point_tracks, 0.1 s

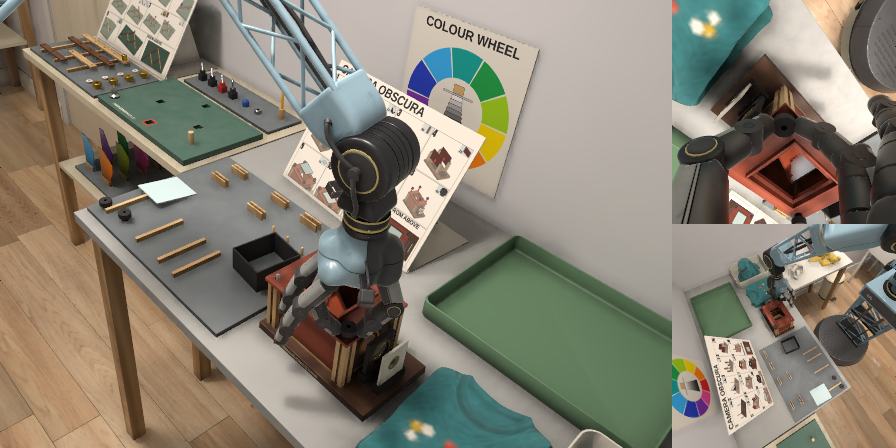R 19 144 872, -10 80 59, -99 -9 -5, 18, tips 0 -22 176, 30 95 176, 0 20 178, -30 94 176. Camera 768, 10 -80 -59
0: (358.6, 259.3, 0.801)
1: (361.2, 323.7, 0.873)
2: (335.3, 321.5, 0.871)
3: (0.000, -0.022, 0.176)
4: (0.030, 0.095, 0.176)
5: (0.000, 0.020, 0.178)
6: (-0.030, 0.094, 0.176)

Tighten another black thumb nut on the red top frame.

0: (358.3, 259.4, 0.801)
1: (356.1, 323.3, 0.873)
2: (340.4, 321.9, 0.872)
3: (0.000, -0.002, 0.168)
4: (0.030, 0.096, 0.176)
5: (0.000, -0.010, 0.164)
6: (-0.030, 0.095, 0.176)
